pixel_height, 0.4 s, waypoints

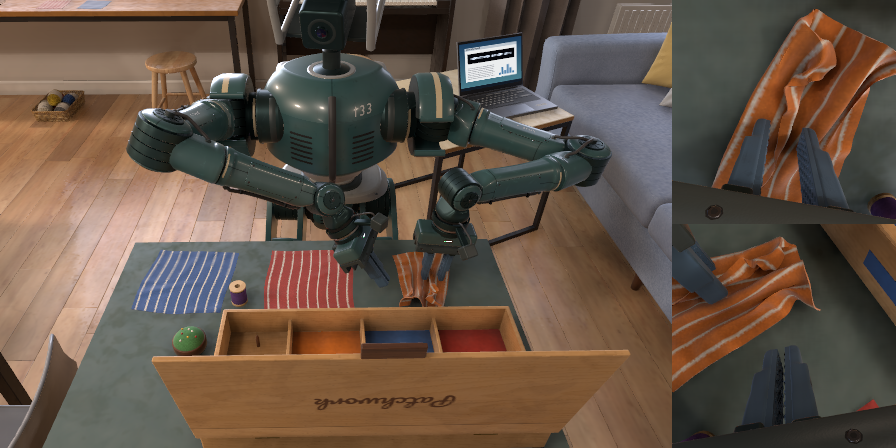R 94 711 725, 55 82 -17, -29 0 -96, 4. L 201 720 752, -11 99 0, -99 -11 -1, 24. Base. Camera 746, 0 62 79, 100 0 0

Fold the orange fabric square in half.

R381278035500500500503 L431275018500500500500 B500500500
